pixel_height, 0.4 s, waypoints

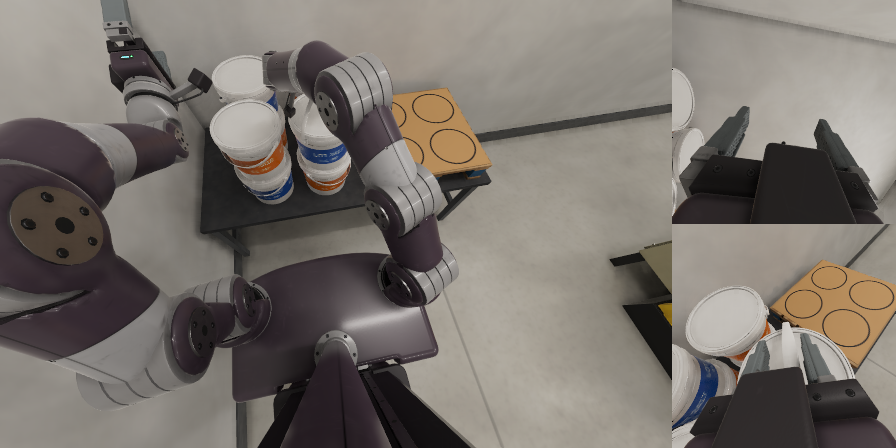R -34 442 654, 41 58 71, 87 0 -50, 46. L -346 225 468, -28 -24 93, 14 -97 -21, 94. Base. Camera 900, 0 92 40, 100 0 0

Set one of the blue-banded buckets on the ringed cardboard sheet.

R323081459500500500460 L137030675501500500500 B500500500
